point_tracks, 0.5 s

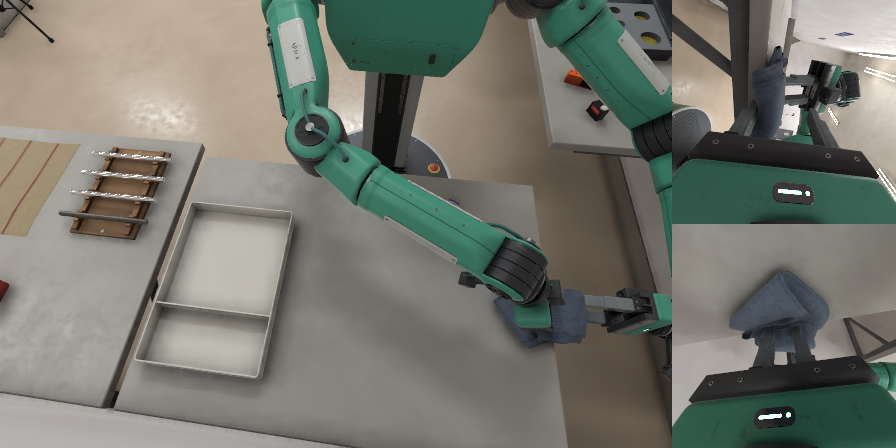R 380 159 679, 59 45 67, 15 -87 46, 25. L 438 152 672, -99 -10 13, -7 -47 -88, 70. Base. Camera 1514, -3 -47 -88
0: (526.9, 288.1, 0.598)
1: (544.5, 322.6, 0.668)
2: (541.7, 298.0, 0.689)
10: (650.5, 315.8, 0.656)
11: (591.1, 300.0, 0.632)
12: (565.8, 313.5, 0.712)
base: (0.000, 0.000, 0.000)

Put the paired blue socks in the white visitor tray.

0: (526.6, 288.4, 0.599)
1: (544.2, 322.7, 0.669)
2: (541.4, 298.3, 0.690)
10: (641.7, 314.4, 0.658)
11: (582.1, 298.6, 0.634)
12: (557.8, 312.2, 0.713)
